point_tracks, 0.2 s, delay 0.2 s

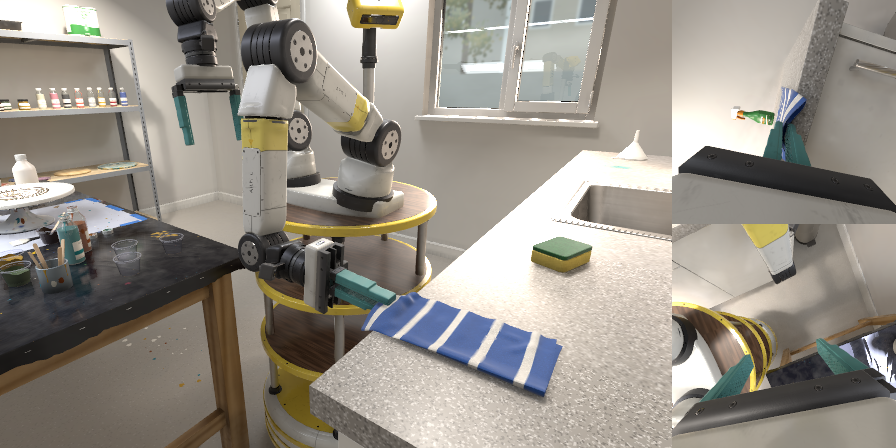R -261 -189 851, 13 97 20, -73 23 -64, 108. L 75 120 589, 79 27 -55, -6 92 38, 8. Camera 1224, -1 -94 -33
0: (204.1, 78.1, 0.827)
1: (241.0, 133.5, 0.892)
2: (186.1, 138.6, 0.811)
10: (322.8, 275.0, 0.655)
11: (383.7, 310.6, 0.595)
12: (385.7, 294.6, 0.584)

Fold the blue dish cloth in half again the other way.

0: (204.1, 78.1, 0.827)
1: (240.9, 133.6, 0.892)
2: (186.0, 138.6, 0.810)
10: (324.5, 262.4, 0.645)
11: (384.7, 303.3, 0.590)
12: (388.1, 289.1, 0.578)
